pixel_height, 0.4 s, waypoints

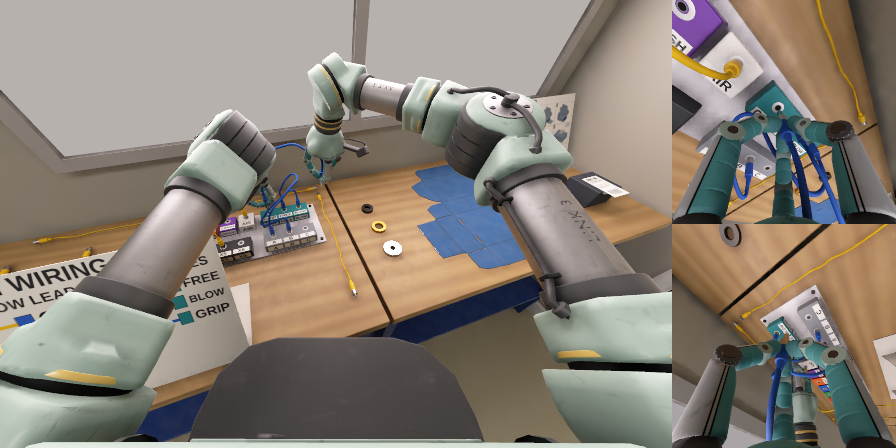R -38 351 520, -13 97 19, -73 4 -68, 7, tips 0 -12 144, 9 5 144, -10 6 144. L -234 486 570, 13 98 17, -21 -14 97, 7, tips 0 13 144, 10 -6 143, -9 -6 143. Base. Head 0 46. Camera 577, 0 72 69, 100 0 0

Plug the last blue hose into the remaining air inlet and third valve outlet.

R321175226500500500520t500527482i468482471m531482471 L265202086501500500517t500474483i470517474m530518473 B501500501
